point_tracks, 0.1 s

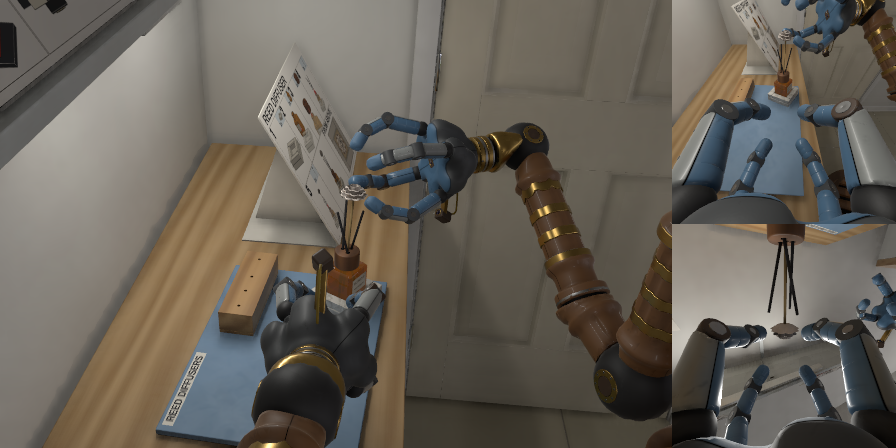R 50 -80 1123, -94 17 -31, 26 -23 -94, 74, tips 0 -47 178, 47 0 178, 0 47 178, -47 0 178. L -8 128 926, 9 -13 99, 75 -64 -16, 60, tips 0 40 179, 40 0 179, 0 -40 179, -40 0 179. Camera 787, 2 -85 -53
0: (436.1, 160.3, 1.159)
1: (358.1, 180.3, 1.167)
2: (376.7, 162.1, 1.078)
3: (0.000, -0.047, 0.178)
4: (0.047, 0.000, 0.178)
5: (0.000, 0.047, 0.178)
6: (-0.047, 0.000, 0.178)
10: (318.1, 351.9, 0.808)
11: (352.6, 303.2, 0.920)
12: (305.7, 342.2, 0.932)
13: (0.000, 0.040, 0.179)
14: (0.040, 0.000, 0.179)
15: (0.000, -0.040, 0.179)
16: (-0.040, 0.000, 0.179)

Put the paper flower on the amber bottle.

0: (439.9, 160.9, 1.163)
1: (362.6, 180.5, 1.168)
2: (380.5, 163.4, 1.084)
3: (0.000, -0.043, 0.179)
4: (0.045, 0.000, 0.179)
5: (0.000, 0.045, 0.179)
6: (-0.043, 0.000, 0.179)
10: (318.1, 351.8, 0.808)
11: (352.5, 303.2, 0.920)
12: (305.7, 342.2, 0.932)
14: (0.039, 0.000, 0.179)
15: (-0.001, -0.040, 0.179)
